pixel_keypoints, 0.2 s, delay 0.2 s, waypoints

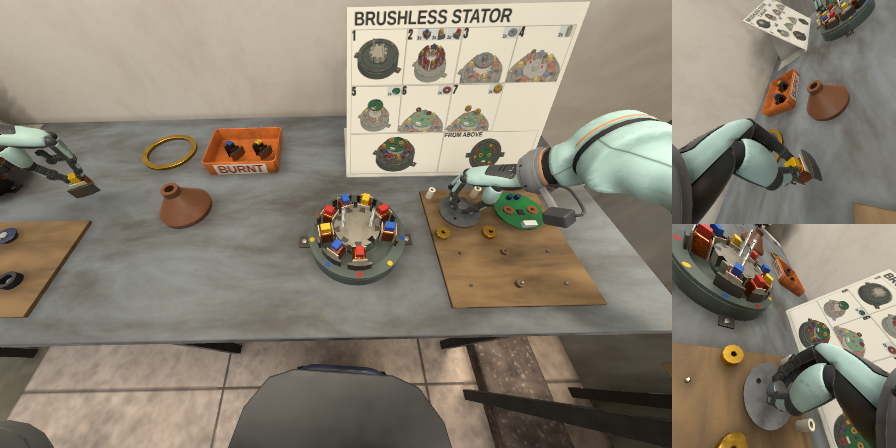R 248 -35 439, 1 54 84, -72 -58 38, 12, tips 12 27 104, 20 51 105, 5 52 105. L -491 -91 419, 2 55 84, -75 56 -35, 1, tips 12 -28 104, 15 -48 106, 5 -37 53. Base. Head 3 41. Camera 1230, -2 -54 -84

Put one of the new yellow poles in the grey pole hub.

R662399499630476505620468495t500515495i499493497m500494498 L134287388219402417230396414t503485495i501514495m500500500 B500500500 E500500
